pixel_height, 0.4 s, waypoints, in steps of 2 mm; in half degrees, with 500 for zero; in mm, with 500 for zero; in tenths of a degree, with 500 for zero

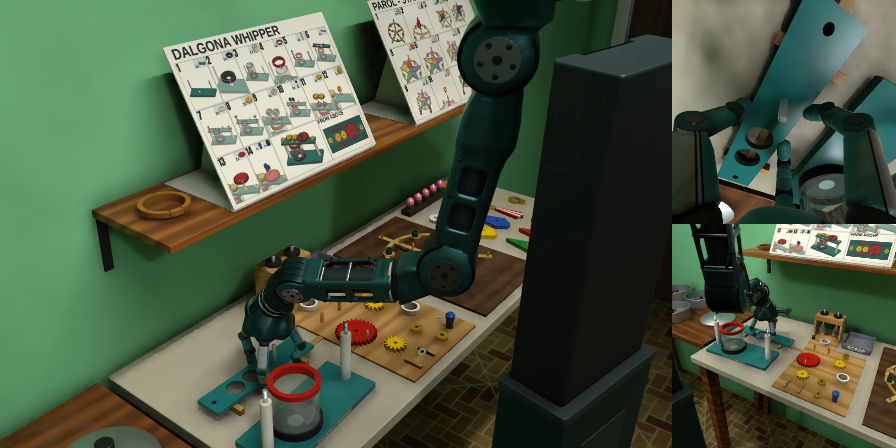R -125 874 1095, -1 100 1, 78 1 -63, 61, tips 0 -50 152, 29 17 151, -29 17 150. Base. Camera 1698, 0 45 89, 100 0 0

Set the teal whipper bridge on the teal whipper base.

R270363419500500500485t500524495i490484495m507487497 B500500500
